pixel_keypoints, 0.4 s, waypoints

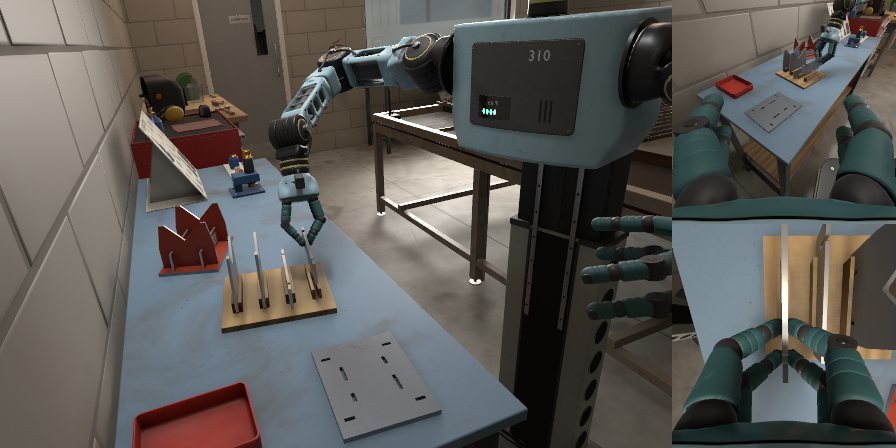R -63 31 922, 15 99 1, -98 15 -15, 0, tips 19 -6 130, 19 8 131, -19 8 131, -19 -7 130. L 278 40 465, -81 9 58, 52 -36 78, 112, tips 19 66 131, 19 -66 131, -19 -66 131, -19 66 131. Base. Camera 477, -8 -92 -39

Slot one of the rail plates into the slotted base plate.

R455369460469458459459460459t500524483i500463471m500464472r500535472 L891549500 B500500500
